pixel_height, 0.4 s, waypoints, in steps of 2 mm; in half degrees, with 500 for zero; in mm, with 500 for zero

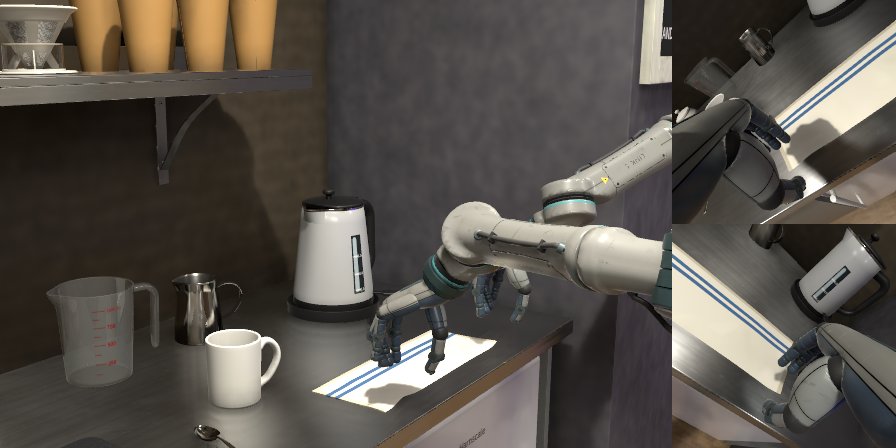R 269 424 1350, 0 100 1, -80 0 61, 45, tips 15 18 122, 21 78 123, 4 77 123, -13 78 119, -28 80 107. L 104 424 1130, 0 100 1, 80 0 -60, 45, tips 15 -17 122, 21 -77 123, 4 -78 123, -12 -78 119, -28 -80 107. Camera 1406, 0 20 98, 100 0 0

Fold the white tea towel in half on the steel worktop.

R495276520500500500499t500500500i500500500m500499501r500500500l500500500 L400320520500500500499t500499500i500500500m500500500r500500500l500500500
